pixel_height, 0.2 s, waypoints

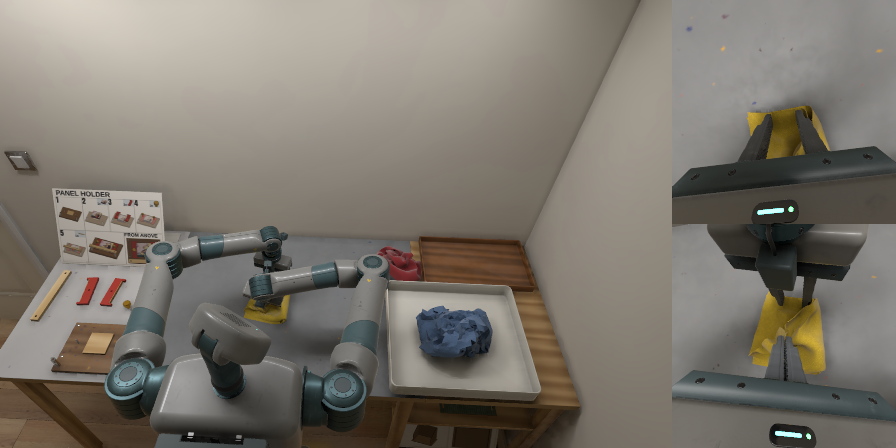R -229 1291 915, -8 89 44, 96 19 -20, 2. L -207 1334 1013, 0 100 0, 96 0 -28, 43. Base. Camera 1349, 1 70 71, 100 -2 0

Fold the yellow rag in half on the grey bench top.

R265300057500500500498 L275285015500500499501 B500500500
